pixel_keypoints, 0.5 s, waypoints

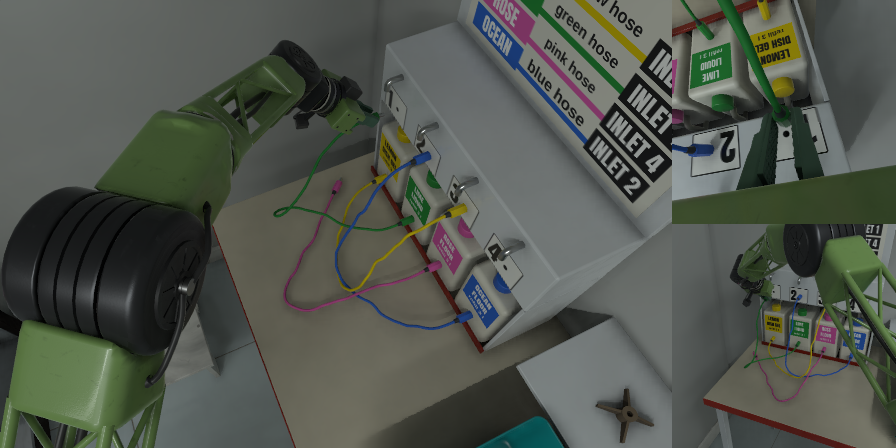R 74 -210 950, 64 10 76, -41 -80 44, 17. Base. Camera 1015, -1 -48 -88

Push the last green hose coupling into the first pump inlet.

R509308491549341496544330488 B500500500
